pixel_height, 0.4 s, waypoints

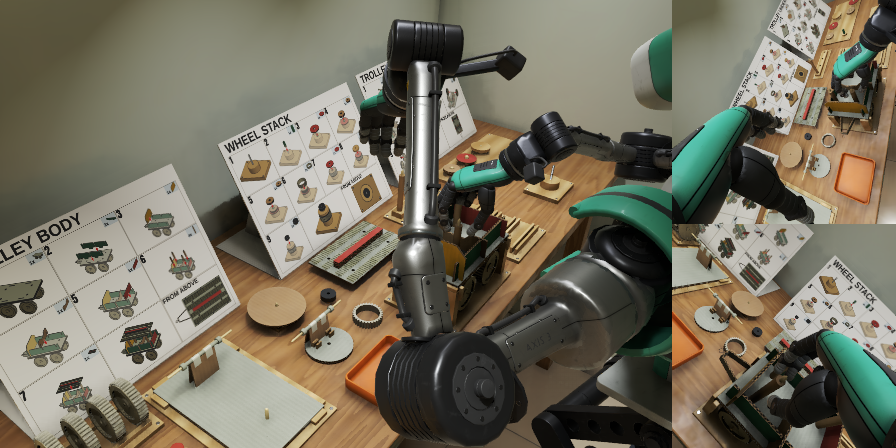R 224 624 936, -12 99 -3, -94 -11 31, 26, tips 15 26 124, 24 67 126, 6 67 125, -10 40 65, -22 39 59. L 91 399 732, 0 100 0, 13 0 -99, 96, tips 15 12 123, 21 -106 124, 4 -106 125, -13 -107 122, -28 -104 102. Base. Camera 812, 0 55 83, 100 -1 0

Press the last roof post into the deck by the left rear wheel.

R458191242500500500501t500499500i500500500m500500500r500500500l500500500 L402168414 B500500500
